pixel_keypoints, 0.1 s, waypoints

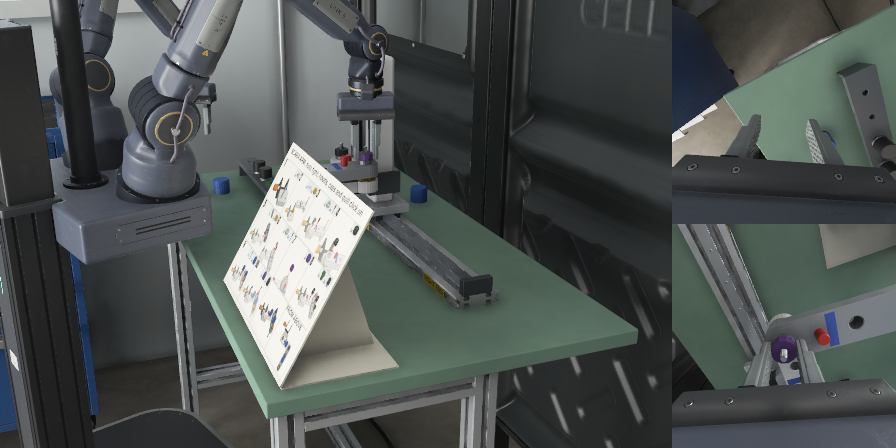R 60 -144 1696, 1 93 36, -100 4 -8, 29. L -371 -251 2226, 2 94 34, 98 6 -21, 53. Base. Camera 664, -2 -94 -34

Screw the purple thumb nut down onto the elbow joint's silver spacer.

R529305500543392500514393500 L357290500373358500347357500
